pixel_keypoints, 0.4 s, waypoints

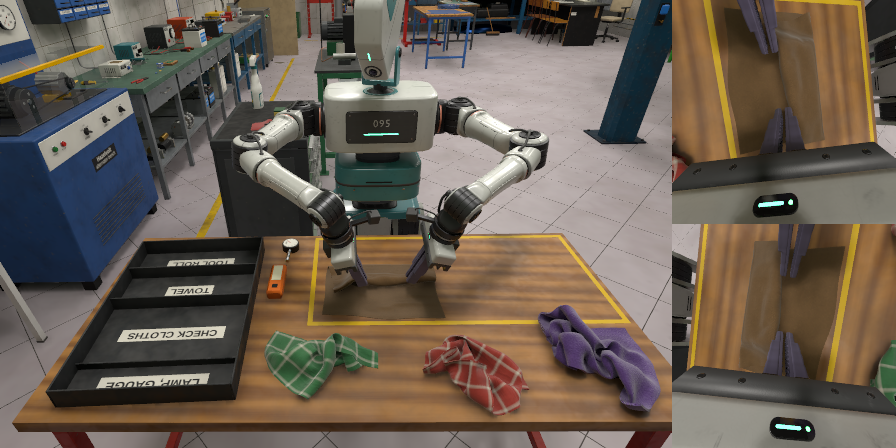R 63 137 1023, 32 64 70, 0 73 -68, 6. L 190 130 1028, -27 65 71, 1 -74 68, 6. Base. Camera 1535, -2 -85 -53

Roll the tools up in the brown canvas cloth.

R510548507524582508524599503 L595542507573577509575594504 B500500500
